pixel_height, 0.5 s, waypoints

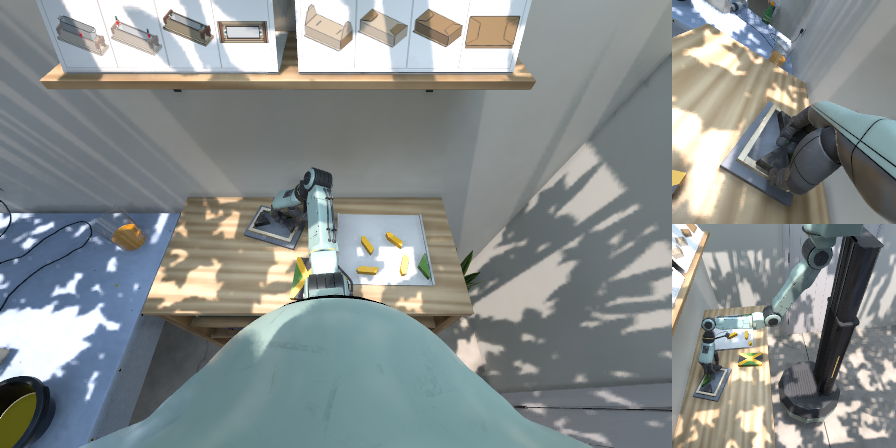R -174 812 562, 1 100 -1, -95 1 31, 37, tips 20 27 148, 31 84 150, 8 83 150, -13 50 72. Base. Head 0 56. Camera 891, 0 83 56, 100 0 0

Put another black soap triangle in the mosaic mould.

R285221067501496501485t500505500i500498500m500497499r500499501 B500500500 E501500
